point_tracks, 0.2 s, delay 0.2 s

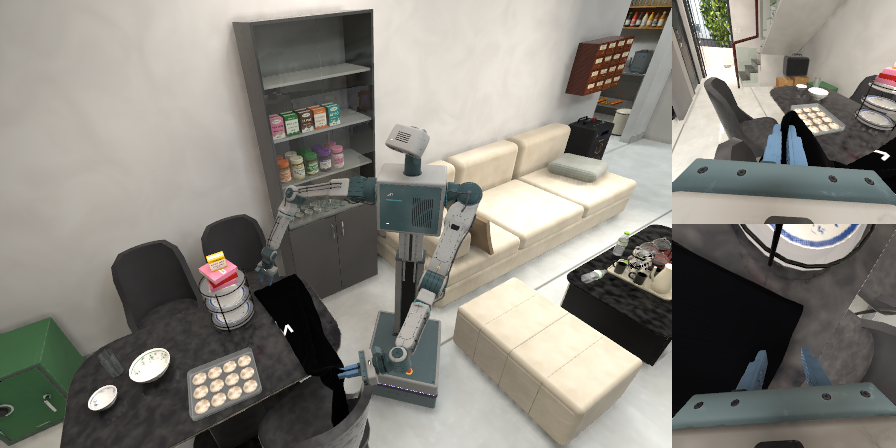R -413 339 2002, -19 84 51, -90 -36 26, 46. L 19 524 1192, -96 27 10, -7 -54 84, 6. Camera 2162, -8 -83 -55
0: (266.7, 264.8, 1.941)
1: (269.6, 282.9, 1.993)
2: (260.2, 278.3, 2.010)
10: (373.7, 364.7, 1.180)
11: (340.2, 369.2, 1.203)
12: (340.8, 376.0, 1.181)

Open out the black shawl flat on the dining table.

0: (263.2, 265.5, 1.940)
1: (265.1, 285.1, 1.979)
2: (258.4, 279.1, 2.014)
10: (373.8, 364.7, 1.180)
11: (340.3, 369.1, 1.203)
12: (340.9, 376.0, 1.180)
